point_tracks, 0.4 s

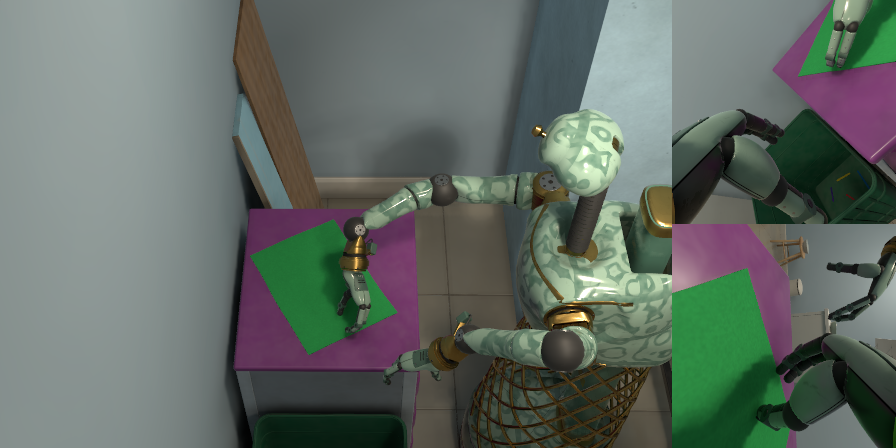R 23 209 1956, -43 77 48, 47 64 -61, 38, tips 13 14 104, 18 65 105, 3 65 105. L 156 309 1805, 3 60 80, 100 0 -3, 81, tips 13 10 103, 18 -89 104, 3 -90 105. Camera 2456, -2 -60 -80
0: (370.0, 278.2, 1.899)
1: (339.2, 309.3, 1.974)
2: (351.6, 327.9, 1.939)
3: (0.013, 0.014, 0.104)
4: (0.018, 0.065, 0.105)
5: (0.003, 0.065, 0.105)
10: (414.8, 346.8, 1.710)
11: (437.1, 376.2, 1.804)
12: (387.2, 375.9, 1.807)
13: (0.013, 0.010, 0.103)
14: (0.018, -0.089, 0.104)
15: (0.003, -0.090, 0.105)

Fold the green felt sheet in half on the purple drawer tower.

0: (370.0, 279.1, 1.902)
1: (339.2, 309.9, 1.977)
2: (351.7, 328.8, 1.941)
5: (0.003, 0.064, 0.105)
10: (414.9, 346.7, 1.710)
11: (437.2, 376.3, 1.804)
12: (387.3, 375.9, 1.807)
